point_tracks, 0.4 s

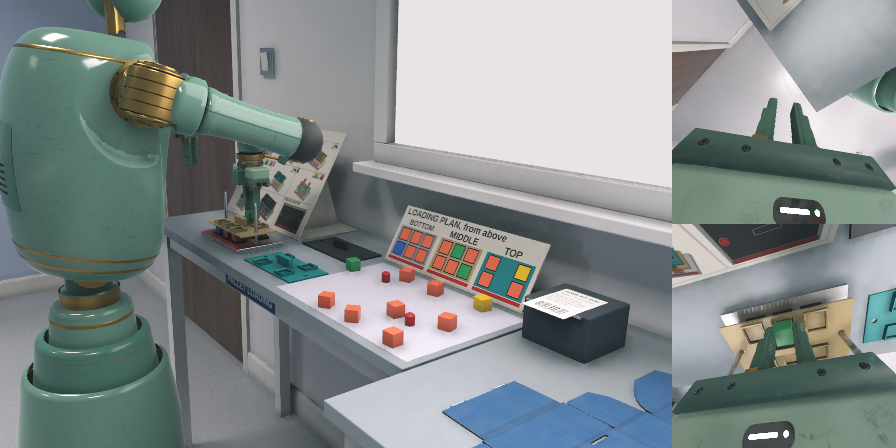R -213 -29 1589, -1 97 25, 57 21 -80, 24. L -431 -187 1858, 1 97 25, -27 25 -93, 20. Base. Camera 441, 0 -97 -25
0: (249.8, 164.7, 1.559)
1: (247.2, 209.9, 1.607)
2: (255.1, 213.3, 1.571)
10: (187.3, 119.4, 1.827)
11: (186.7, 161.2, 1.839)
12: (193.3, 159.2, 1.877)
base: (0.000, 0.000, 0.000)

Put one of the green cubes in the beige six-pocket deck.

0: (249.8, 167.3, 1.562)
1: (247.8, 212.6, 1.606)
2: (254.4, 215.4, 1.577)
10: (187.3, 119.4, 1.827)
11: (186.7, 161.2, 1.839)
12: (193.2, 159.2, 1.876)
